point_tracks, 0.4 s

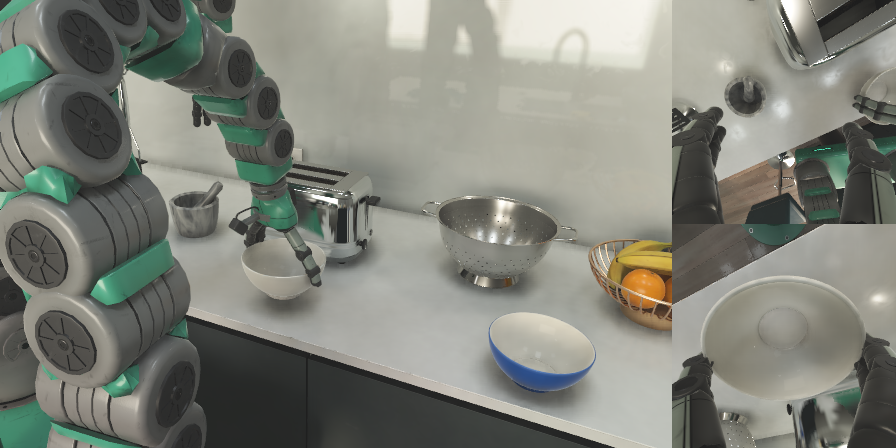R -93 68 956, 10 82 56, -72 -33 61, 126, tips 0 -81 141, 12 81 142, -12 81 142. L -244 -195 1085, -3 91 41, 55 36 -75, 126, tips 0 75 145, 12 -74 147, -12 -74 147. Camera 545, 3 -91 -41
0: (271.8, 204.5, 0.889)
1: (311.3, 277.4, 0.911)
2: (257.0, 246.8, 1.001)
3: (0.000, -0.081, 0.141)
4: (0.012, 0.081, 0.142)
5: (-0.012, 0.081, 0.142)
10: (210.4, 65.0, 1.035)
11: (229.2, 134.8, 1.030)
12: (201.2, 118.7, 1.140)
13: (0.000, 0.075, 0.145)
14: (0.012, -0.074, 0.147)
15: (-0.012, -0.074, 0.147)

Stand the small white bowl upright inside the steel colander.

0: (286.6, 195.8, 0.867)
1: (326.8, 270.7, 0.889)
2: (269.9, 240.1, 0.978)
3: (0.000, -0.044, 0.151)
4: (0.012, 0.051, 0.151)
5: (-0.012, 0.052, 0.151)
